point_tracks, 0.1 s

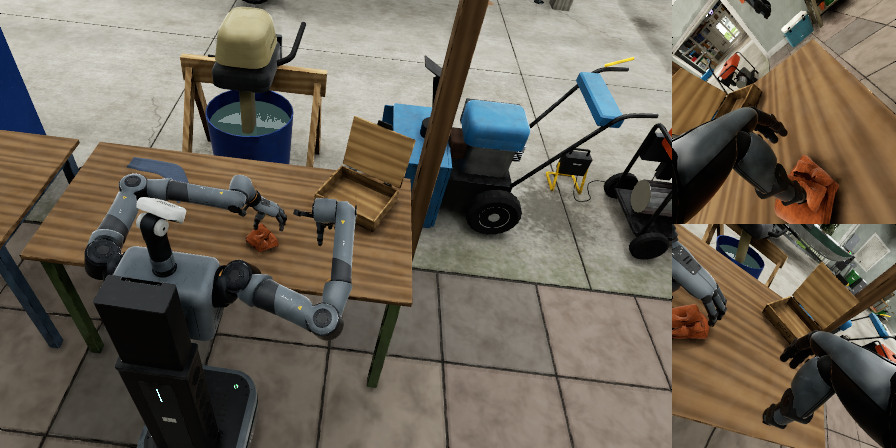R -42 32 1727, -10 74 66, 26 -63 74, 73, tips 16 2 124, 28 91 125, 6 91 125, -17 91 121. L -259 10 1906, -12 67 73, -98 2 -19, 78, tips 17 1 124, 28 -94 125, 6 -94 125, -17 -94 121. Base. Camera 1524, 7 -69 -72
0: (325.7, 205.9, 1.647)
1: (319.1, 240.8, 1.693)
2: (326.5, 223.9, 1.761)
3: (0.016, 0.002, 0.124)
4: (0.028, 0.091, 0.125)
5: (0.006, 0.091, 0.125)
6: (-0.017, 0.091, 0.121)
10: (268.6, 203.7, 1.819)
11: (254.8, 225.8, 1.897)
12: (280.6, 225.2, 1.916)
13: (0.017, 0.001, 0.124)
14: (0.028, -0.094, 0.125)
15: (0.006, -0.094, 0.125)
16: (-0.017, -0.094, 0.121)
base: (0.000, 0.000, 0.000)

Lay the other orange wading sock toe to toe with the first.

0: (325.7, 205.8, 1.647)
1: (319.0, 240.8, 1.692)
2: (326.5, 223.8, 1.761)
4: (0.027, 0.091, 0.125)
6: (-0.016, 0.091, 0.121)
10: (266.4, 201.1, 1.822)
11: (252.0, 224.9, 1.895)
12: (279.6, 221.6, 1.923)
13: (0.017, 0.005, 0.124)
14: (0.028, -0.098, 0.125)
15: (0.006, -0.099, 0.125)
16: (-0.017, -0.099, 0.121)
